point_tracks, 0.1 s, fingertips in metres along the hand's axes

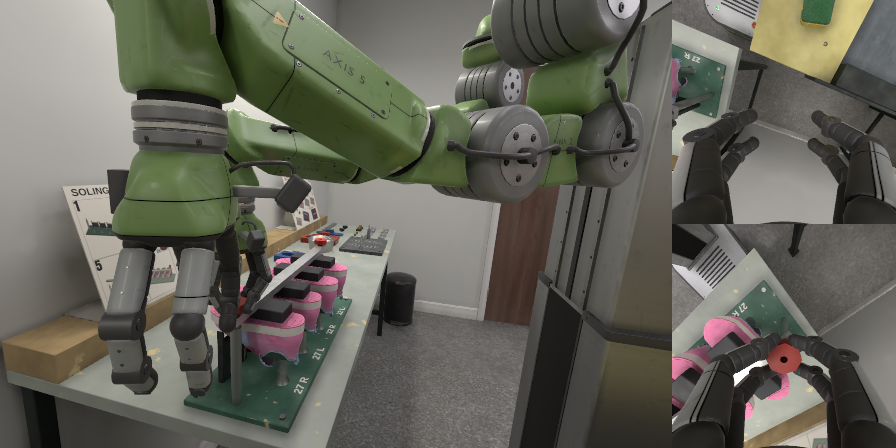R -161 128 497, -5 98 19, -78 8 -62, 6, tips 20 -10 144, 18 12 145, -18 17 145, -18 -13 145. L -115 94 247, -5 98 19, 10 19 -98, 60, tips 18 38 147, 18 -38 146, -18 -38 146, -18 37 146. Base. Camera 1219, 5 -98 -18
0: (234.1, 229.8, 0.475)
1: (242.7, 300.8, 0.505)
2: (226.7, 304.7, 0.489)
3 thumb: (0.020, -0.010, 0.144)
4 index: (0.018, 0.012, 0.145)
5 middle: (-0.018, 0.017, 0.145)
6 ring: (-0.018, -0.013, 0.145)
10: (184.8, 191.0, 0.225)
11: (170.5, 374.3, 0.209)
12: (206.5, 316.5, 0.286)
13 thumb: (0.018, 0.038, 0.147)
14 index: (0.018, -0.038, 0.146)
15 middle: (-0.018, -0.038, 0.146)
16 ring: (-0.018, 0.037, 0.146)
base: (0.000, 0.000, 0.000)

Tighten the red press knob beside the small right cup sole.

0: (233.8, 228.3, 0.475)
1: (240.8, 300.0, 0.503)
2: (228.4, 302.7, 0.491)
3 thumb: (0.019, 0.001, 0.138)
4 index: (0.018, -0.009, 0.134)
5 middle: (-0.018, -0.008, 0.133)
6 ring: (-0.018, 0.010, 0.133)
10: (185.0, 190.9, 0.225)
11: (170.8, 374.1, 0.209)
12: (206.8, 316.3, 0.287)
16 ring: (-0.018, 0.038, 0.146)
